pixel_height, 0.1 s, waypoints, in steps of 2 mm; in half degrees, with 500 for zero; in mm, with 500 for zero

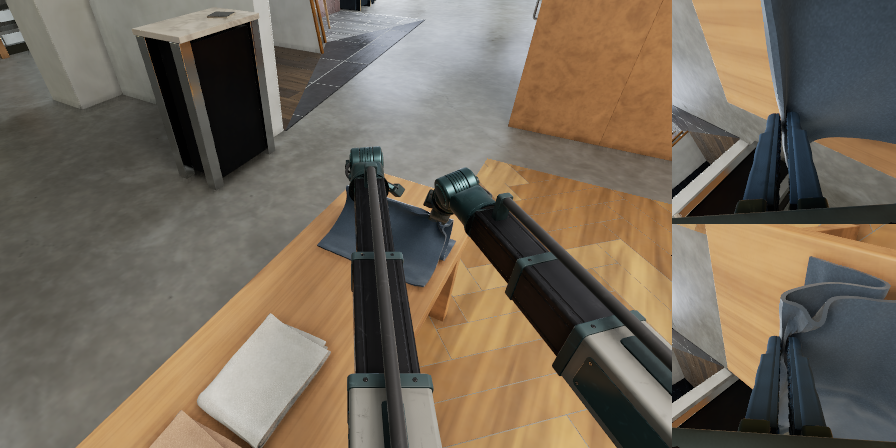R 233 612 776, 6 77 64, -41 60 -69, 6. L 69 611 880, 6 76 64, -41 61 -68, 6. Camera 1158, -1 63 77, 100 2 0

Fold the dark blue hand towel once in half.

R445181303535500479501 L376160304535501479502
